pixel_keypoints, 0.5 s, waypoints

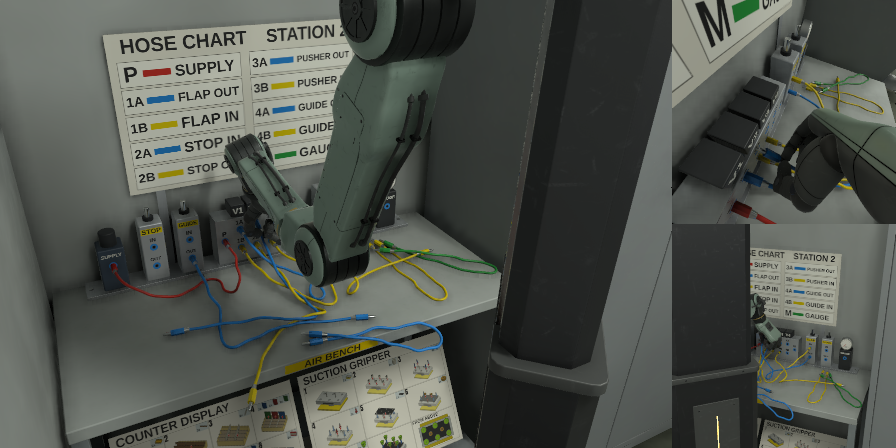R -174 34 1346, -42 72 54, 86 13 49, 0, tips 22 46 128, 25 65 130, 8 53 81, -13 48 73. Base. Camera 733, 0 -89 -46

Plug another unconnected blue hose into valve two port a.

R439458508415515507426516509t504522486i505478485m500501495r500502495 B500500500
